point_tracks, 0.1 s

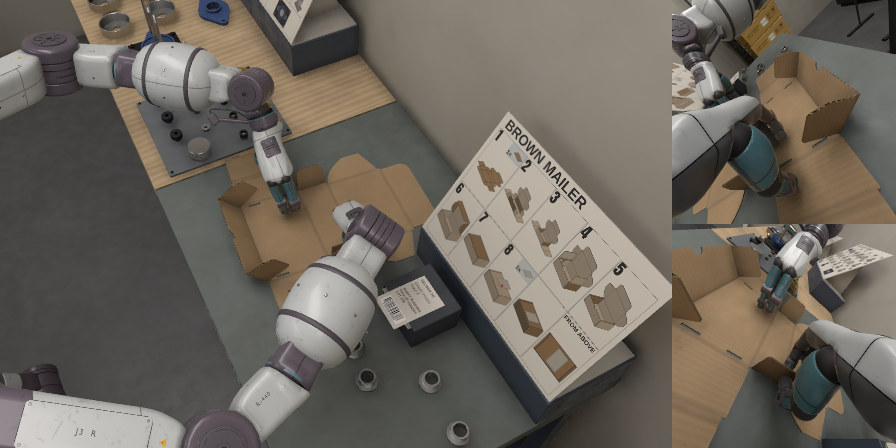R 41 47 1410, 13 51 85, -31 -79 53, 0, tips 24 45 134, 28 66 136, 9 55 93. L -127 -71 1507, 12 55 83, -40 -74 55, 61, tips 20 -17 153, 29 -100 154, 6 -97 154. Base. Camera 1201, 0 -59 -81
0: (347.9, 215.8, 1.308)
1: (355.7, 248.7, 1.405)
2: (352.6, 241.2, 1.416)
3: (0.024, 0.045, 0.134)
4: (0.028, 0.066, 0.136)
5: (0.009, 0.055, 0.093)
10: (269.2, 159.5, 1.408)
11: (273.7, 180.1, 1.529)
12: (286.0, 205.1, 1.484)
13: (0.020, -0.017, 0.153)
14: (0.029, -0.100, 0.154)
15: (0.006, -0.097, 0.154)
base: (0.000, 0.000, 0.000)

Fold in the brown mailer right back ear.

0: (349.5, 216.2, 1.312)
1: (357.0, 249.0, 1.409)
2: (353.9, 241.5, 1.419)
3: (0.026, 0.058, 0.126)
4: (0.031, 0.052, 0.127)
5: (0.009, 0.055, 0.089)
10: (270.4, 165.6, 1.427)
11: (275.4, 187.4, 1.544)
12: (285.3, 207.8, 1.508)
13: (0.021, -0.023, 0.153)
14: (0.030, -0.097, 0.154)
15: (0.006, -0.096, 0.154)
